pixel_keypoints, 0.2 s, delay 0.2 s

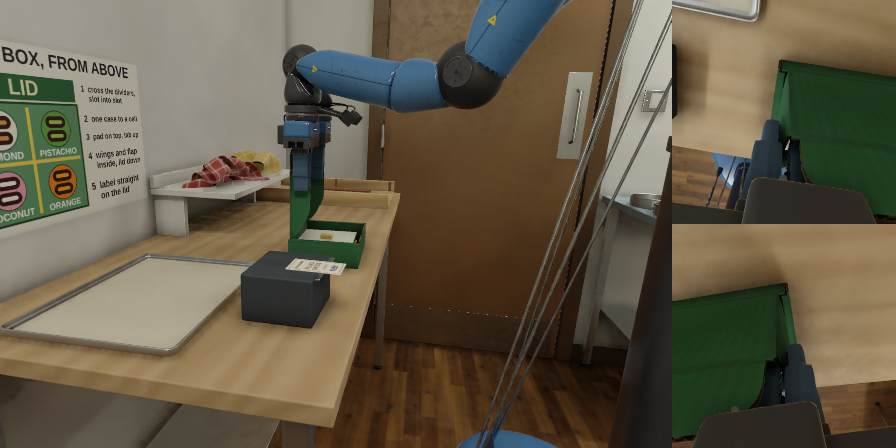R -44 -117 1003, -2 97 25, 12 -24 96, 8. L -68 -79 852, -2 97 24, 18 -23 96, 9. Base. Camera 1100, 3 -97 -24

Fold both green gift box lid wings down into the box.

R481346498478426495482423501 L467348502467437506464441498
